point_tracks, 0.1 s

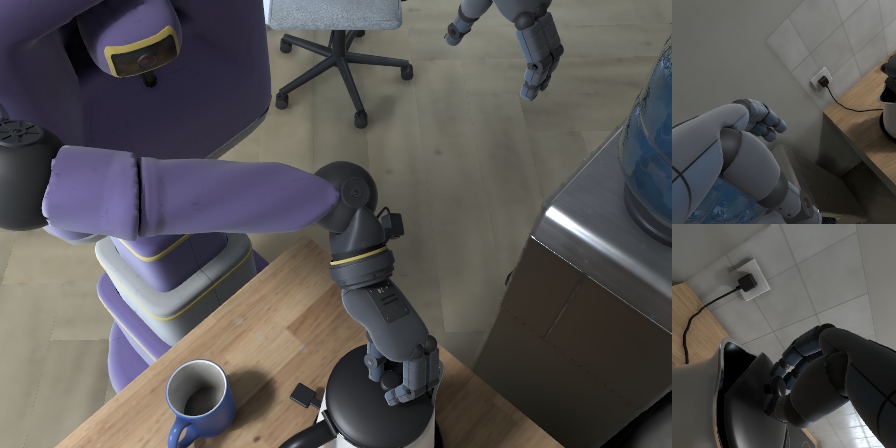R 59 165 676, -13 86 49, 64 45 -62, 18, tips 15 20 106, 26 53 107, 7 53 107. L 161 -169 656, 1 56 83, -72 -57 39, 83, tips 17 11 104, 26 -92 107, 7 -92 107. Camera 901, -1 -56 -83
0: (412.4, 287.2, 0.617)
1: (378.6, 369.2, 0.688)
2: (403.7, 391.0, 0.664)
3: (0.015, 0.020, 0.106)
4: (0.026, 0.053, 0.107)
5: (0.007, 0.053, 0.107)
10: (520.7, -50.3, 0.556)
11: (453.2, 33.8, 0.676)
12: (535.6, 81.5, 0.636)
13: (0.017, 0.011, 0.104)
14: (0.026, -0.092, 0.107)
15: (0.007, -0.092, 0.107)

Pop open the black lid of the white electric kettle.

0: (396.9, 285.0, 0.600)
1: (376.1, 368.8, 0.674)
2: (395.5, 387.0, 0.653)
3: (0.017, 0.026, 0.105)
4: (0.026, 0.050, 0.105)
5: (0.007, 0.050, 0.106)
10: (520.1, -50.8, 0.556)
11: (452.9, 33.6, 0.676)
12: (535.3, 81.1, 0.636)
